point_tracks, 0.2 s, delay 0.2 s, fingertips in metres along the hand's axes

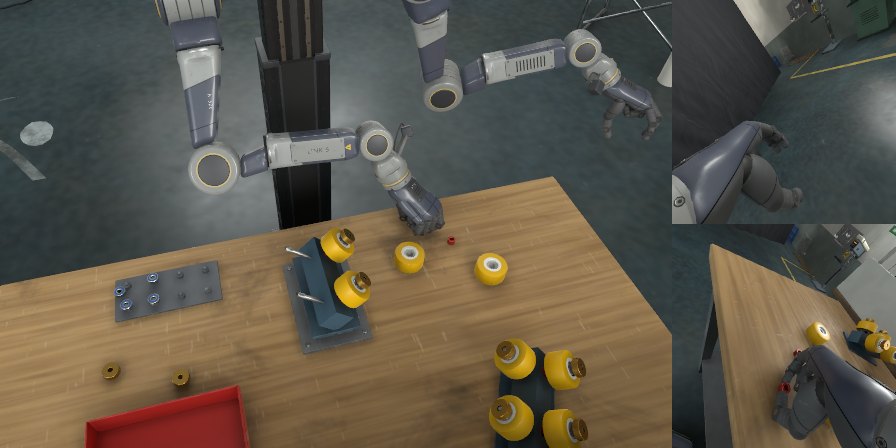R 177 8 1139, 0 65 76, 86 38 -33, 4, tips 18 33 106, 19 59 108, 6 44 69, -9 40 61, -21 40 55. L 668 -208 1213, 20 73 65, -94 -5 35, 62, tips 15 -8 124, 24 -85 125, 6 -85 125, -10 -40 67, -21 -39 59. Base. Camera 870, 0 -65 -76
0: (424.4, 188.0, 1.048)
1: (412.3, 224.8, 1.143)
2: (422.3, 229.0, 1.135)
3 thumb: (0.018, 0.033, 0.106)
4 index: (0.019, 0.059, 0.108)
5 middle: (0.006, 0.044, 0.069)
6 ring: (-0.009, 0.040, 0.061)
7 little: (-0.021, 0.040, 0.055)
10: (634.6, 85.1, 1.136)
11: (606.3, 132.6, 1.228)
12: (646.4, 132.1, 1.199)
13 thumb: (0.015, -0.008, 0.124)
14 index: (0.024, -0.085, 0.125)
15 middle: (0.006, -0.085, 0.125)
16 ring: (-0.010, -0.040, 0.067)
17 little: (-0.021, -0.039, 0.059)
base: (0.000, 0.000, 0.000)

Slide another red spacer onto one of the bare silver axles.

0: (424.7, 186.3, 1.045)
1: (413.3, 223.6, 1.139)
2: (421.8, 227.2, 1.133)
3 thumb: (0.018, 0.036, 0.105)
4 index: (0.019, 0.054, 0.106)
5 middle: (0.006, 0.045, 0.065)
6 ring: (-0.010, 0.041, 0.058)
7 little: (-0.021, 0.041, 0.052)
10: (634.6, 85.2, 1.136)
11: (606.2, 132.6, 1.228)
12: (646.6, 132.2, 1.199)
13 thumb: (0.015, -0.009, 0.124)
14 index: (0.024, -0.084, 0.125)
16 ring: (-0.010, -0.040, 0.066)
